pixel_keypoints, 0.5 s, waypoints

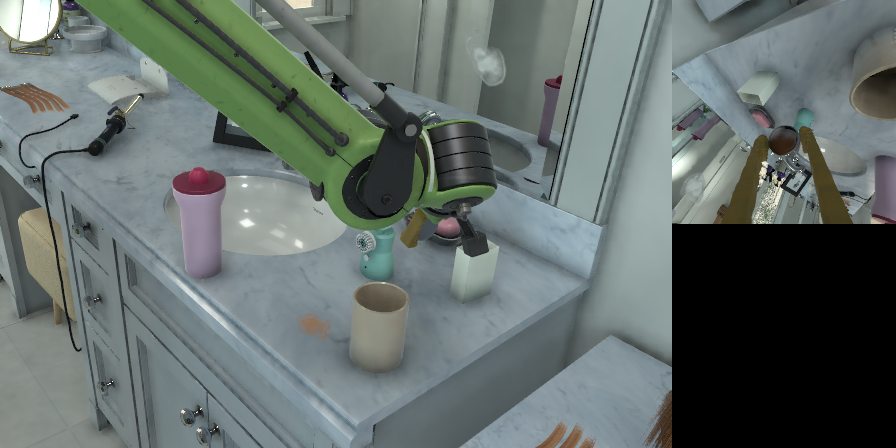R 129 -1 935, 1 24 97, -76 64 -15, 47. Camera 597, 5 -88 -47

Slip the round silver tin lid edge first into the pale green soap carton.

R679461562646485553616502539
